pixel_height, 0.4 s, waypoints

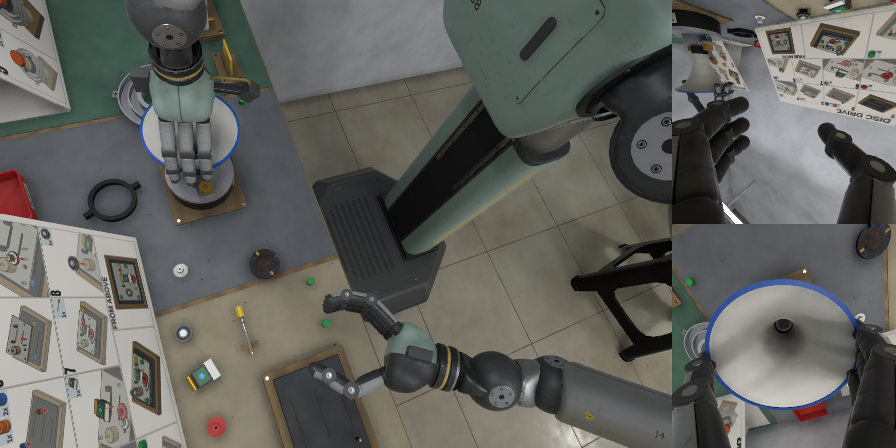R -101 588 352, 0 100 0, 7 0 -100, 126, tips 0 -79 143, 23 68 147, 0 76 145, -23 71 147. L 109 591 57, -96 12 24, -25 -3 -97, 71, tips 0 45 145, 23 -43 147, 0 -44 147, -23 -44 147. Base. Camera 766, 19 92 35, 98 -20 0

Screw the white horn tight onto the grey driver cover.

R191131177500598501497t500514505i500493502m500492503r500494502 L327336176500500500501t500500500i500500500m500500500r500500500 B500500500
